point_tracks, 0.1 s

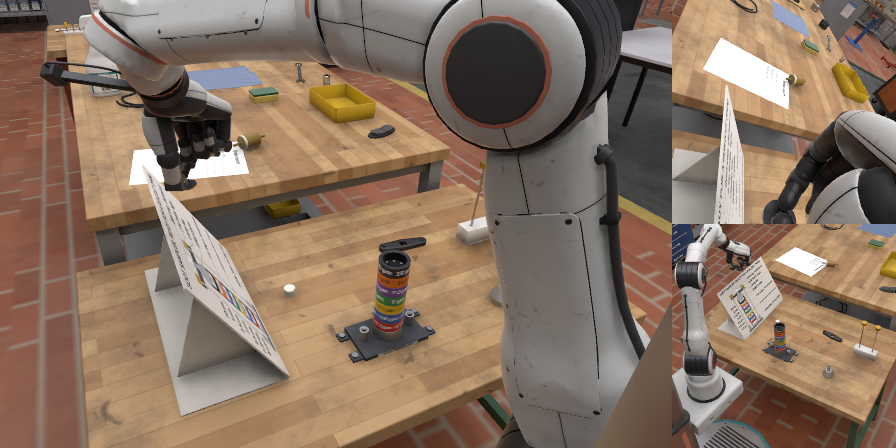R -242 -65 787, -4 84 55, 4 -54 84, 0, tips 24 52 154, 26 79 157, 9 62 97, -14 59 86, -30 57 78. Base. Camera 725, 3 -84 -55
0: (172.2, 109.4, 0.721)
1: (181.3, 185.0, 0.778)
2: (185.0, 179.0, 0.795)
3: (0.024, 0.052, 0.154)
4: (0.026, 0.079, 0.157)
5: (0.009, 0.062, 0.097)
6: (-0.014, 0.059, 0.086)
7: (-0.030, 0.057, 0.078)
base: (0.000, 0.000, 0.000)

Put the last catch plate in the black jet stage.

0: (204.3, 110.5, 0.724)
1: (211.8, 185.7, 0.781)
2: (215.2, 179.8, 0.798)
3: (0.024, 0.054, 0.153)
4: (0.027, 0.078, 0.156)
5: (0.009, 0.063, 0.097)
